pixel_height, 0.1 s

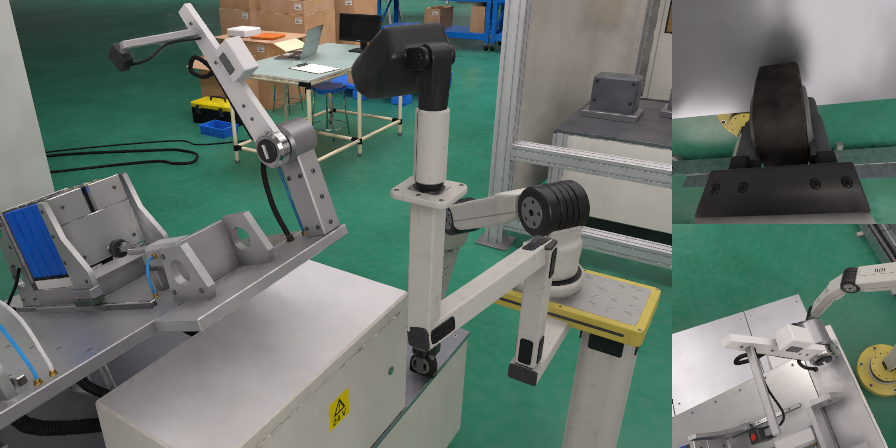R 215 1085 1365, 0 100 0, 57 0 82, 32. Camera 1122, -1 43 90, 100 3 0

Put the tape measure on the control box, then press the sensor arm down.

R422352074500500500468
